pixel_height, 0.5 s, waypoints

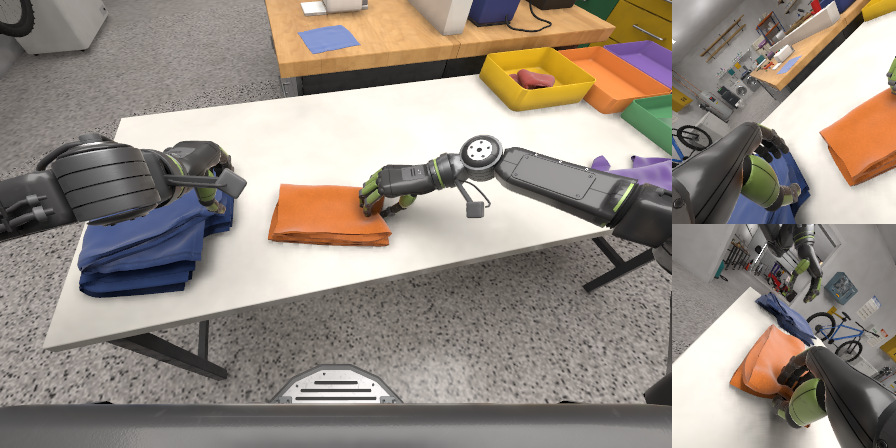R 88 489 371, -36 93 2, -93 -36 3, 18, tips 15 32 123, 21 65 124, 4 67 124, -12 64 121, -27 66 109. L -193 365 323, 0 98 20, -2 20 -98, 46, tips 15 -17 124, 21 -77 126, 4 -77 125, -13 -78 121, -27 -79 110. Base. Head 0 55. Camera 507, 0 82 57, 100 0 0

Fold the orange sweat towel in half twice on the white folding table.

R374212015500500510482t501506499i500496500m500498500r500497500l499497500 L222190142500500500501t500500500i500500500m500500500r500500500l500500500 B500500500
